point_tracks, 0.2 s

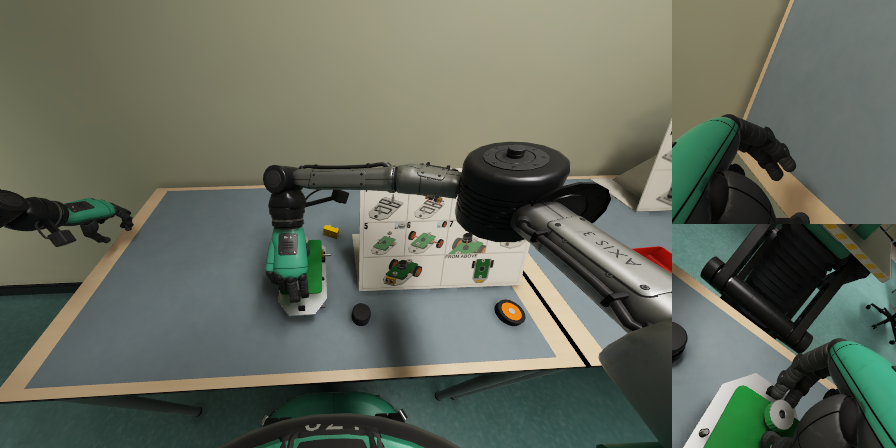R -74 127 483, -1 68 73, 5 73 -68, 28, tips 15 26 124, 23 68 125, 6 68 125, -10 41 64, -21 39 58. L -609 22 619, -27 56 78, -41 67 -62, 37, tips 15 -21 124, 23 -72 125, 7 -72 125, -10 -40 66, -22 -39 59. Base. Head -2 42. Camera 1341, 0 -68 -73
0: (293.6, 248.7, 0.396)
1: (301.1, 272.3, 0.499)
2: (300.0, 292.5, 0.467)
3: (0.015, 0.026, 0.124)
4: (0.023, 0.068, 0.125)
5: (0.006, 0.068, 0.125)
6: (-0.010, 0.041, 0.064)
7: (-0.021, 0.039, 0.058)
10: (88.8, 204.0, 0.525)
11: (103.8, 238.4, 0.601)
12: (124.7, 224.2, 0.636)
13: (0.015, -0.021, 0.124)
14: (0.023, -0.072, 0.125)
15: (0.007, -0.072, 0.125)
16: (-0.010, -0.040, 0.066)
17: (-0.022, -0.039, 0.059)
base: (0.000, 0.000, 0.000)
head: (-0.030, 0.742)

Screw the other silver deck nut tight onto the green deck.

0: (293.4, 248.8, 0.395)
1: (301.0, 274.0, 0.497)
2: (300.0, 290.7, 0.470)
3: (0.015, 0.031, 0.124)
4: (0.023, 0.063, 0.125)
5: (0.006, 0.065, 0.125)
6: (-0.010, 0.040, 0.066)
7: (-0.021, 0.039, 0.059)
10: (88.8, 204.0, 0.525)
11: (103.8, 238.4, 0.601)
12: (124.8, 224.2, 0.636)
13: (0.015, -0.020, 0.124)
14: (0.023, -0.073, 0.126)
15: (0.006, -0.073, 0.125)
17: (-0.022, -0.039, 0.060)
